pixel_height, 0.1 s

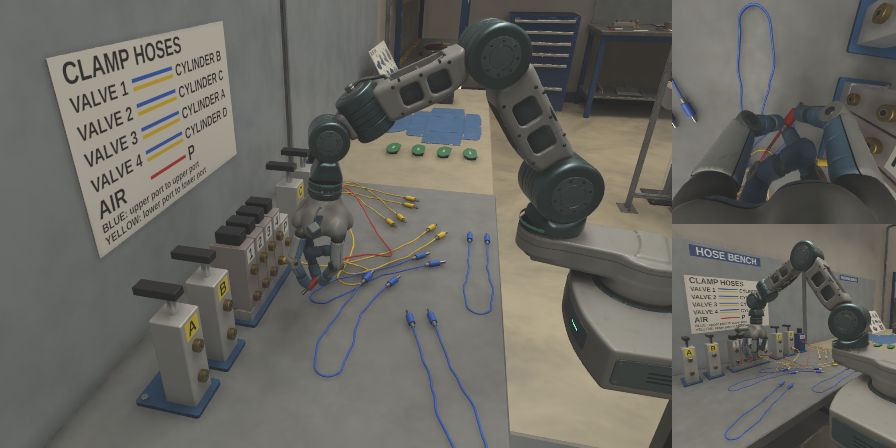R -35 513 778, -8 100 -5, -60 -1 80, 3, tips 0 -13 158, 31 0 160, 0 9 157, 23 0 99. Base. Camera 606, 0 46 89, 100 1 0

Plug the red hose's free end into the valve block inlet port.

R323255115503522516497t500508496i499500500m500489495r500500500 B500500500
